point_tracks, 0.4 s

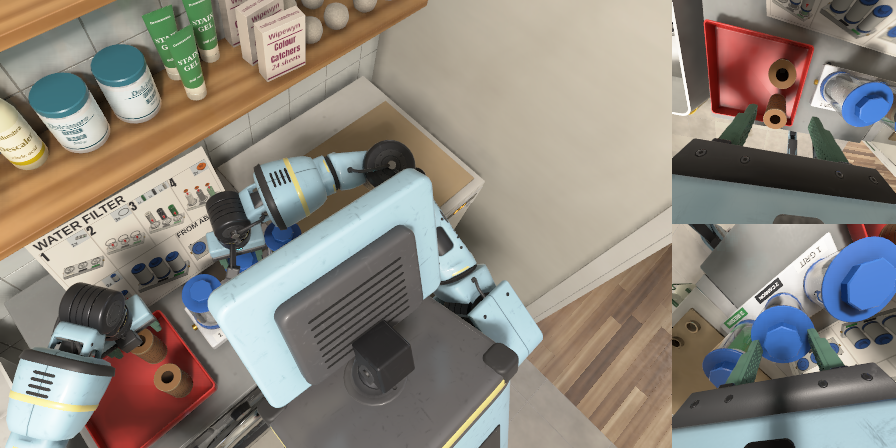R -211 79 1040, -6 45 89, -95 24 -18, 64. L -390 225 903, -6 45 89, 76 -56 33, 72. Base. Camera 1164, 6 -45 -89
0: (233.9, 235.0, 0.934)
1: (259.5, 253.2, 1.048)
2: (222.8, 262.8, 1.033)
10: (112.9, 321.8, 0.797)
11: (156.6, 322.9, 0.919)
12: (114.1, 353.3, 0.888)
base: (0.000, 0.000, 0.000)

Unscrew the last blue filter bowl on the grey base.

0: (233.9, 234.9, 0.933)
1: (259.1, 262.6, 1.037)
2: (223.7, 253.1, 1.043)
10: (112.9, 321.9, 0.797)
11: (156.6, 322.9, 0.919)
12: (114.1, 353.3, 0.888)
